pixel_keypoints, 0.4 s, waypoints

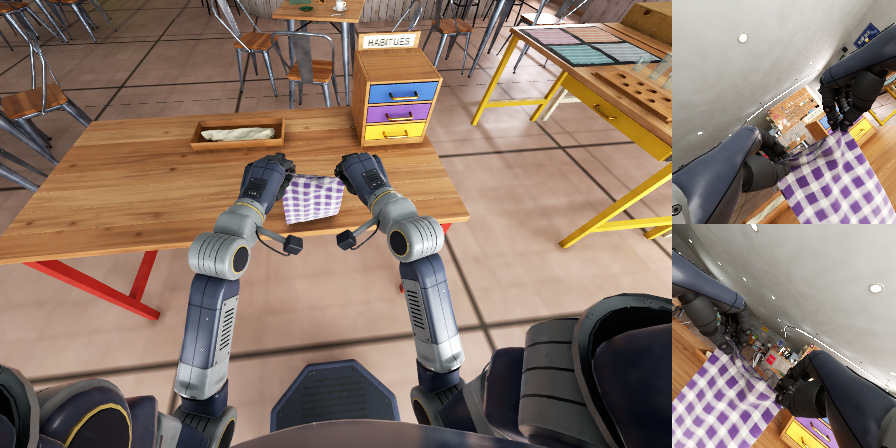R 14 -109 563, -33 -16 93, -29 -92 -25, 0, tips 14 45 124, 22 53 126, 4 52 126, -12 44 120, -28 49 109. L -107 -98 557, 18 -19 96, -16 96 22, 0, tips 16 -54 122, 21 -67 125, 4 -68 125, -12 -63 121, -28 -65 110. Base. Head -6 54. Camera 660, 0 -58 -81

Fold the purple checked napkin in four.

R531391402507407423505393422t504528487i498484493m501490495r500500500l500500500 L419402399t500493497i500505499m500503499l500500500 B500500500
